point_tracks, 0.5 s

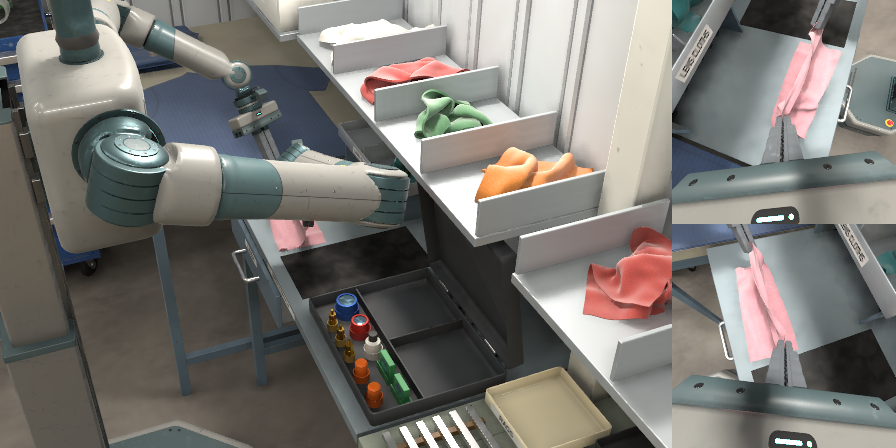R -64 -9 1948, 7 43 90, 99 4 -9, 2. L -148 -134 2128, 38 90 23, -68 44 -59, 2. Base. Camera 1191, -2 -81 -58
0: (302.1, 195.2, 1.840)
1: (302.8, 219.0, 1.949)
2: (312.1, 219.4, 1.947)
10: (257.7, 126.1, 2.100)
11: (273.5, 171.6, 2.121)
12: (279.8, 168.2, 2.134)
base: (0.000, 0.000, 0.000)

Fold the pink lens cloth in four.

0: (317.1, 205.5, 1.865)
1: (315.5, 227.9, 1.974)
2: (324.0, 227.8, 1.973)
10: (270.2, 135.1, 2.130)
11: (284.8, 180.2, 2.149)
12: (290.8, 177.3, 2.160)
